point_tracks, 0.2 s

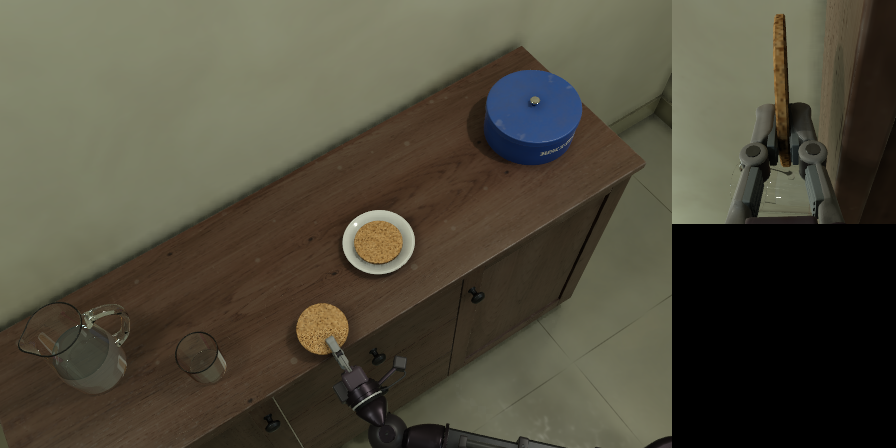R -8 227 1322, -52 -78 34, 2 39 92, 5. Camera 1286, -9 -49 -86
0: (364.8, 397.5, 1.281)
1: (330.7, 341.2, 1.310)
2: (331.0, 344.2, 1.333)

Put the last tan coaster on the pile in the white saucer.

0: (364.7, 397.0, 1.278)
1: (330.5, 340.7, 1.308)
2: (330.8, 343.4, 1.328)
